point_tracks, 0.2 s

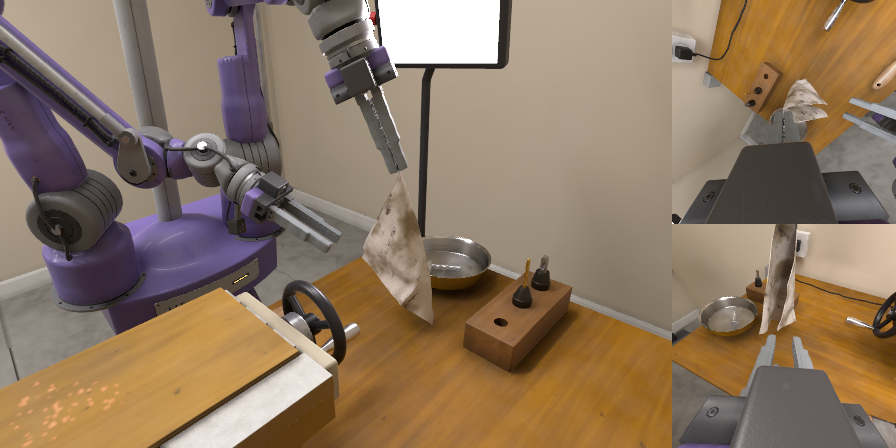R -12 24 645, 83 54 -17, -43 41 -80, 24. L 79 -82 551, 40 88 26, -89 32 31, 2. Camera 420, -6 -90 -43
0: (265.3, 197.5, 0.665)
1: (333.5, 232.2, 0.662)
2: (320.6, 244.8, 0.627)
10: (359.8, 72.7, 0.520)
11: (387.4, 163.9, 0.555)
12: (402.9, 157.9, 0.548)

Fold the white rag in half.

0: (286.6, 194.9, 0.688)
1: (349.3, 233.3, 0.667)
2: (332.8, 244.7, 0.636)
10: (360.7, 72.9, 0.520)
11: (387.8, 164.3, 0.555)
12: (403.8, 158.1, 0.548)
